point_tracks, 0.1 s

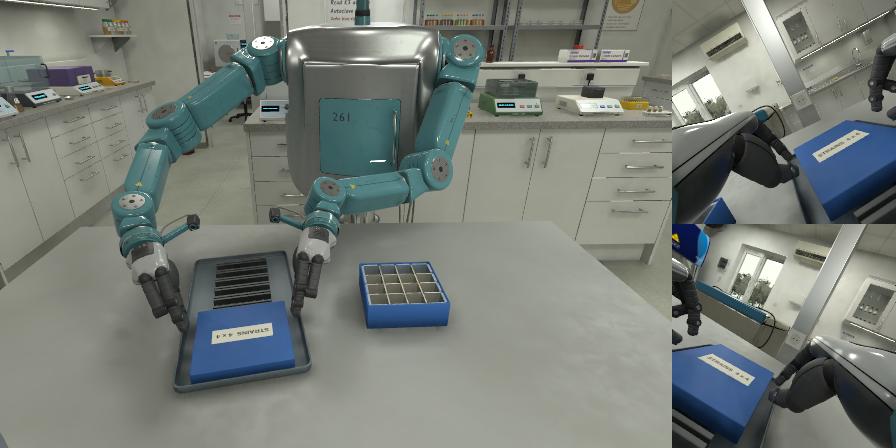R -230 145 604, 44 90 -1, 18 -10 -98, 2, tips 15 34 124, 16 57 126, 6 44 74. L -62 130 637, -23 96 -14, -18 10 98, 2, tips 15 -34 125, 16 -59 126, 7 -43 74. Base. Camera 438, 0 -91 -42
0: (144.5, 248.2, 0.605)
1: (181.3, 319.7, 0.615)
2: (178.5, 321.7, 0.594)
3: (0.015, 0.034, 0.124)
4: (0.016, 0.057, 0.126)
5: (0.006, 0.044, 0.074)
10: (313.9, 231.6, 0.653)
11: (295.1, 305.0, 0.648)
12: (296.4, 306.4, 0.626)
13: (0.015, -0.034, 0.125)
14: (0.016, -0.059, 0.126)
15: (0.007, -0.043, 0.074)
base: (0.000, 0.000, 0.000)

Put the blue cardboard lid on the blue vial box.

0: (145.9, 252.0, 0.609)
1: (182.3, 323.1, 0.618)
2: (179.7, 325.0, 0.598)
3: (0.015, 0.037, 0.123)
4: (0.016, 0.053, 0.124)
10: (314.7, 235.3, 0.657)
11: (296.1, 308.3, 0.651)
12: (297.2, 309.7, 0.631)
13: (0.016, -0.039, 0.124)
14: (0.017, -0.053, 0.125)
